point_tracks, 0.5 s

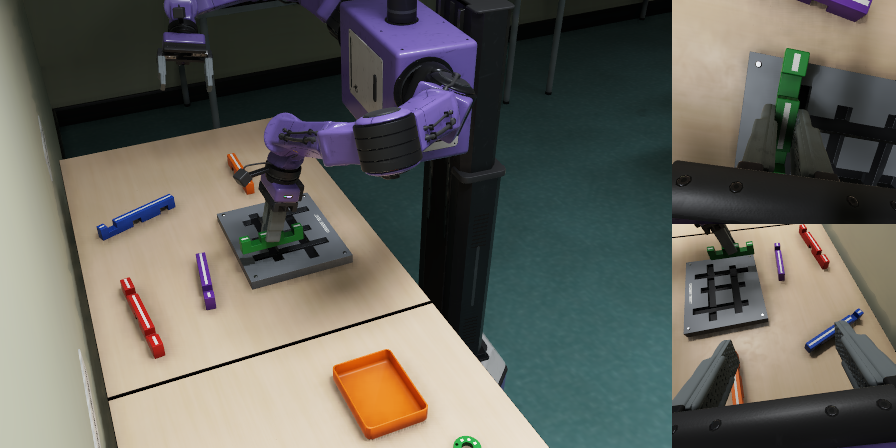R -342 -321 1681, 12 93 -33, -95 2 -30, 94. L -131 17 1479, -20 86 46, -39 -51 77, 19. Base. Camera 936, -3 -82 -57
0: (182.5, 38.2, 1.721)
1: (210.4, 83.6, 1.698)
2: (159.8, 81.9, 1.664)
10: (280.1, 178.1, 1.423)
11: (266.9, 226.4, 1.493)
12: (273.1, 236.3, 1.464)
base: (0.000, 0.000, 0.000)

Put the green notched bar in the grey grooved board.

0: (182.5, 38.1, 1.721)
1: (210.5, 83.5, 1.698)
2: (159.9, 81.8, 1.664)
10: (288.9, 160.9, 1.504)
11: (277.3, 209.2, 1.569)
12: (280.4, 213.9, 1.553)
